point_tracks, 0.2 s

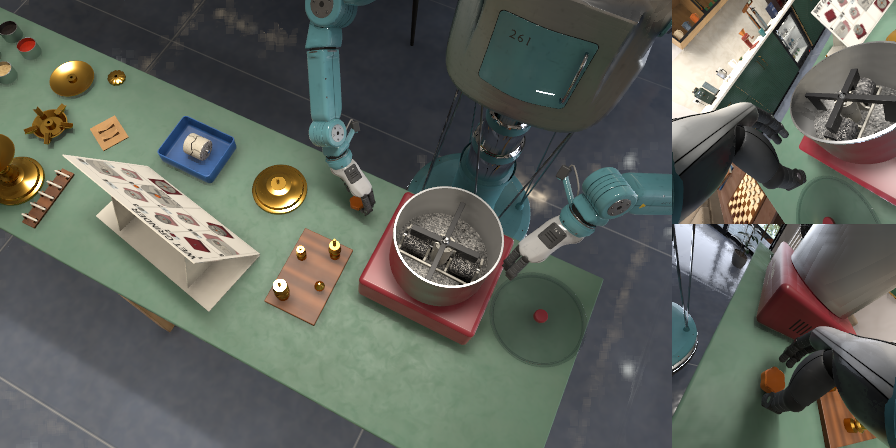R 58 -68 1471, 1 41 91, 60 73 -33, 55, tips 15 12 125, 21 82 126, 4 82 125. L 375 70 1120, 1 41 91, 82 -53 22, 56, tips 15 -11 124, 21 -82 125, 4 -82 125. Base. Camera 1360, -2 -40 -92
0: (358.2, 174.7, 1.362)
1: (348.3, 186.8, 1.484)
2: (366.0, 207.2, 1.459)
3: (0.015, 0.012, 0.125)
4: (0.021, 0.082, 0.126)
5: (0.004, 0.082, 0.125)
10: (542.4, 234.9, 1.011)
11: (537.0, 248.0, 1.129)
12: (508.7, 268.5, 1.112)
13: (0.015, -0.011, 0.124)
14: (0.021, -0.082, 0.125)
15: (0.004, -0.082, 0.125)
base: (0.000, 0.000, 0.000)

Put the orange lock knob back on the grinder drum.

0: (358.5, 175.7, 1.366)
1: (348.5, 187.7, 1.488)
2: (366.2, 208.1, 1.463)
5: (0.004, 0.083, 0.125)
10: (558.3, 243.1, 1.008)
11: (553.4, 257.5, 1.124)
12: (522.0, 274.1, 1.111)
13: (0.015, -0.012, 0.124)
